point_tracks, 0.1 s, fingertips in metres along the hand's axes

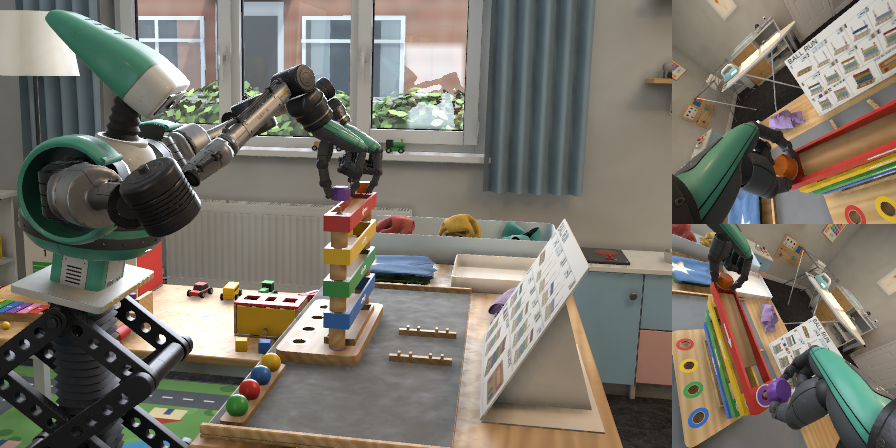R 10 -62 1473, -1 98 18, 90 -7 43, 18, tips 15 23 124, 15 68 126, 7 45 63, -10 43 56, -22 42 51. L 60 -84 1747, -1 98 19, -100 -2 6, 10, tips 5 -27 125, 29 -60 125, 7 -45 70, -10 -42 62, -22 -41 56. Base. Camera 549, 1 -98 -19
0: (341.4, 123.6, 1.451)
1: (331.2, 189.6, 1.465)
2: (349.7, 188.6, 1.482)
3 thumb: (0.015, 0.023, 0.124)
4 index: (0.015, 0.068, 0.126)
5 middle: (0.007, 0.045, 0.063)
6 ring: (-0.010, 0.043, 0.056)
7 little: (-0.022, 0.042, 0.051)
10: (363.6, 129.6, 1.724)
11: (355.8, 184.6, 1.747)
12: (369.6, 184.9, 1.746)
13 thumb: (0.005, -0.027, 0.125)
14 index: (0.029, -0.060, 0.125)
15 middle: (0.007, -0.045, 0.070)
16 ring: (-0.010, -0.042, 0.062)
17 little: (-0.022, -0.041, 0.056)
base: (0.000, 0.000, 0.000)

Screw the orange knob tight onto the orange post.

0: (342.1, 123.7, 1.453)
1: (335.6, 189.5, 1.470)
2: (346.6, 188.9, 1.480)
3 thumb: (0.016, 0.031, 0.123)
4 index: (0.016, 0.059, 0.123)
10: (364.6, 130.1, 1.727)
11: (359.1, 185.1, 1.750)
12: (368.3, 185.2, 1.749)
13 thumb: (-0.005, -0.030, 0.124)
14 index: (0.034, -0.062, 0.126)
15 middle: (0.007, -0.045, 0.069)
17 little: (-0.021, -0.041, 0.056)
